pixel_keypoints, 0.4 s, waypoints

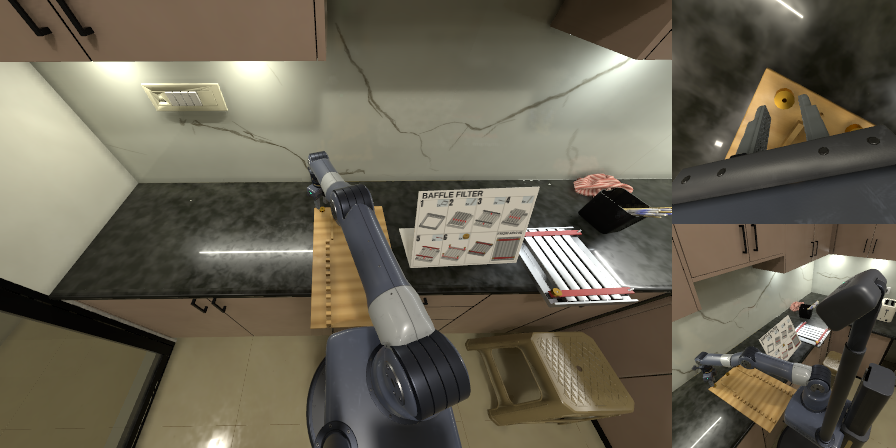R -65 -91 1004, 0 62 78, 68 -57 46, 36. Base. Head 0 52. Camera 786, 0 -62 -78

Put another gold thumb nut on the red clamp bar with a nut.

R484447527480480528490472522 B500500500 E500500
